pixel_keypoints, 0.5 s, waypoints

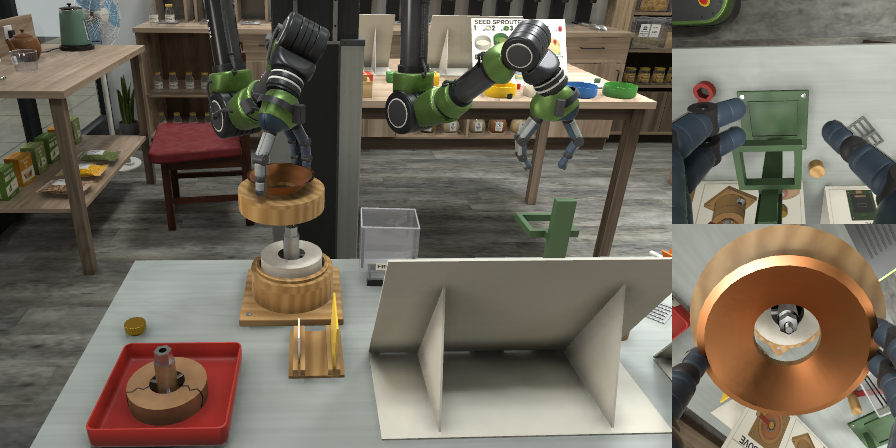R -97 -87 1022, -2 90 43, 48 -37 80, 112, tips 0 -64 146, 12 66 147, -12 65 147. L 422 -127 1158, -1 90 43, 100 4 -6, 55, tips 0 37 145, 12 -35 146, -12 -36 146. Base. Camera 1356, 1 -90 -43

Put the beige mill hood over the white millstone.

R454329498437444503471413492t500527502i500478503m500478503 L716317500726406500685404500t500500500i500500500m500500500 B500500500
